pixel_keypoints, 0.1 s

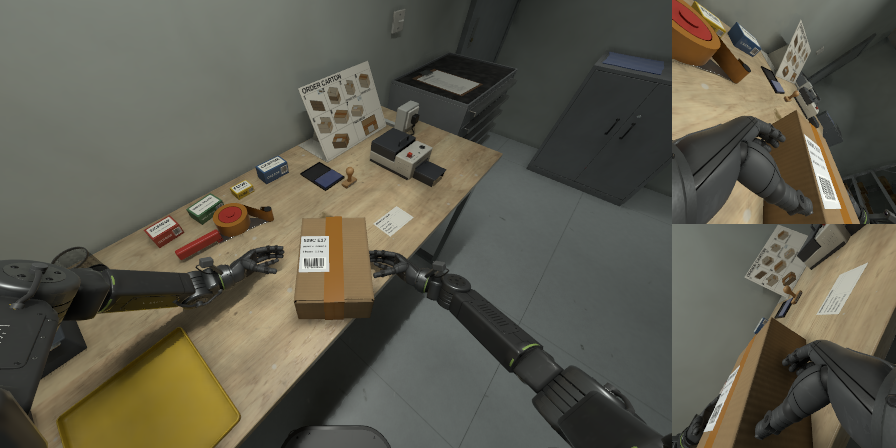R 105 108 714, -100 2 -2, -3 -51 86, 75, tips 12 -4 105, 18 83 106, 3 83 105, -10 84 102, -23 82 89. L -156 93 693, 100 0 -2, -1 52 -86, 75, tips 12 5 104, 18 -83 105, 4 -83 106, -11 -83 102, -23 -80 90. Base. Head 0 49. Camera 1560, 0 -66 -75

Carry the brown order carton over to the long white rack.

R581557500540577495535541505t500500500i500500500m500500500r500500500l499501499 L406557521447574528452542516t500500500m500500500r500500500l500498499 B500500500
